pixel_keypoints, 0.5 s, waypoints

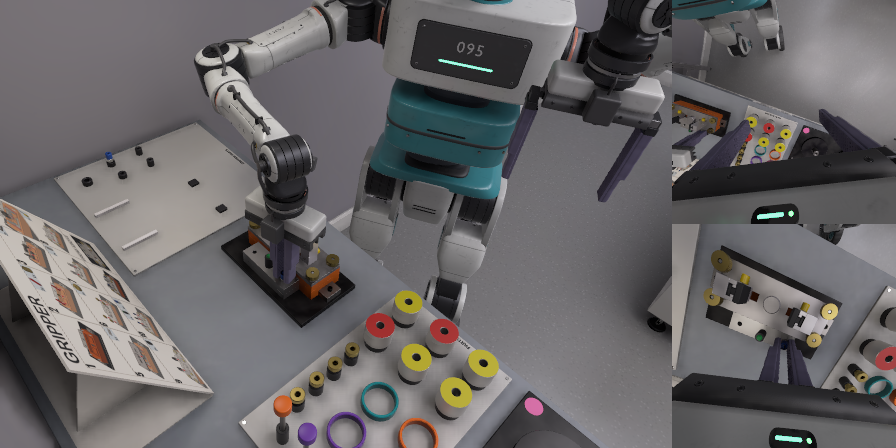R -94 88 891, -8 70 71, 85 42 -31, 12. L 323 -66 723, -8 70 71, 95 26 -15, 128. Base. Camera 1613, 8 -70 -71

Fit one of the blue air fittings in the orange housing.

R447509509444573506452579511 L753327501 B500500500
